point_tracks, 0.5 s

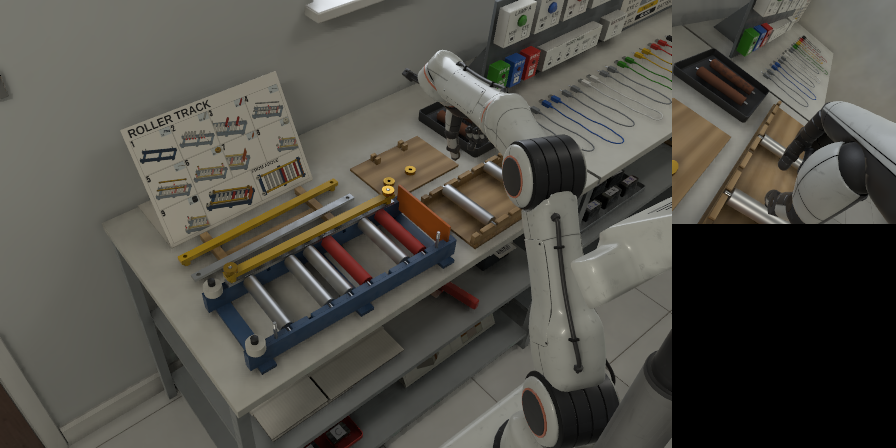R 308 -183 1516, 0 71 70, 78 -44 44, 17, tips 21 40 176, 22 94 178, 9 62 105, -14 57 94, -31 55 85. Base. Camera 1106, 0 -72 -70
0: (470.4, 105.0, 1.433)
1: (457.6, 150.0, 1.508)
2: (468.2, 144.2, 1.525)
3: (0.021, 0.040, 0.176)
4: (0.022, 0.094, 0.178)
5: (0.009, 0.062, 0.105)
6: (-0.014, 0.057, 0.094)
7: (-0.031, 0.055, 0.085)
base: (0.000, 0.000, 0.000)

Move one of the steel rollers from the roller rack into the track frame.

0: (470.6, 104.9, 1.435)
1: (457.8, 150.0, 1.510)
2: (468.3, 144.2, 1.527)
3: (0.021, 0.040, 0.177)
4: (0.021, 0.094, 0.178)
7: (-0.030, 0.055, 0.084)
base: (-0.007, 0.015, 0.000)
